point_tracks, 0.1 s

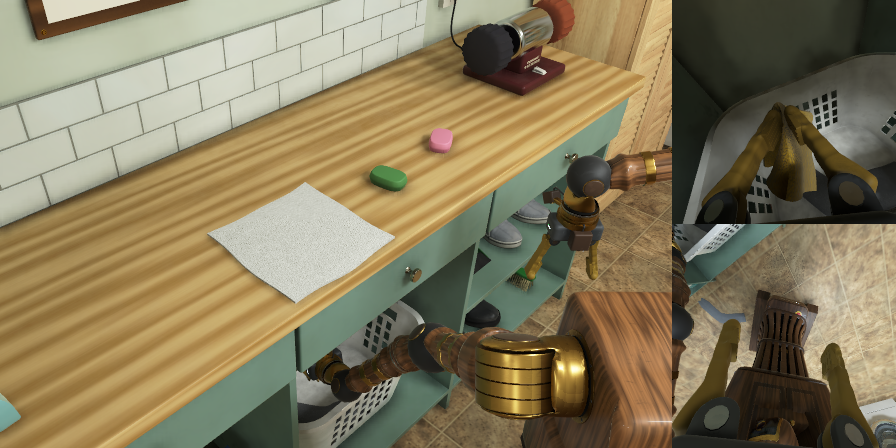R 421 88 1181, 0 79 61, 100 1 0, 100. L -81 297 1573, -51 -30 81, 85 -32 42, 4. Camera 1626, 1 -79 -61
0: (575.4, 218.7, 1.108)
1: (528.1, 269.7, 1.181)
2: (592.3, 270.1, 1.181)
10: (326.4, 365.5, 1.477)
11: (306.6, 340.3, 1.578)
12: (298.3, 344.0, 1.569)

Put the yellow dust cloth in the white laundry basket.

0: (575.5, 218.7, 1.108)
1: (528.2, 269.7, 1.181)
2: (592.4, 270.1, 1.181)
10: (326.5, 365.3, 1.477)
11: (313.7, 337.0, 1.587)
12: (291.3, 347.1, 1.561)
